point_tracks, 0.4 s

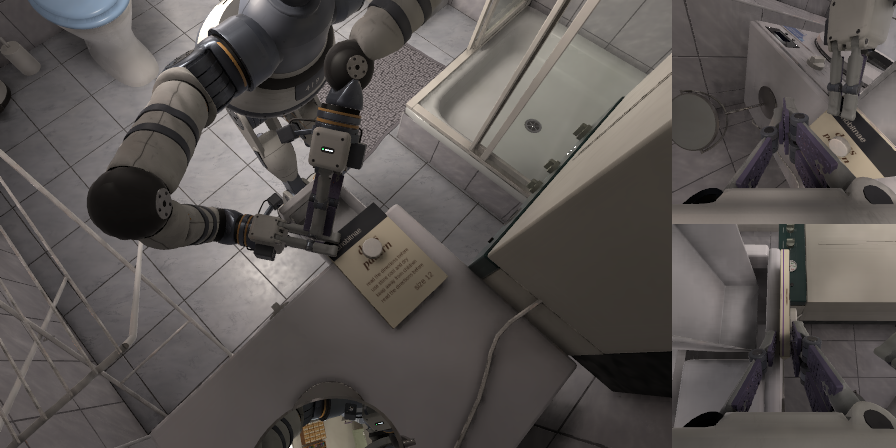R -13 42 696, 98 18 -8, -1 -36 -93, 19. L -28 1 569, -20 93 30, 17 -27 95, 0. Camera 669, -1 -36 -93
0: (267.8, 233.6, 0.706)
1: (328.7, 248.0, 0.714)
2: (328.1, 241.9, 0.678)
10: (332.1, 147.1, 0.533)
11: (318.6, 221.8, 0.579)
12: (315.9, 225.4, 0.560)

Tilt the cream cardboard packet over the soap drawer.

0: (265.4, 233.3, 0.700)
1: (326.7, 246.4, 0.700)
2: (326.3, 243.3, 0.681)
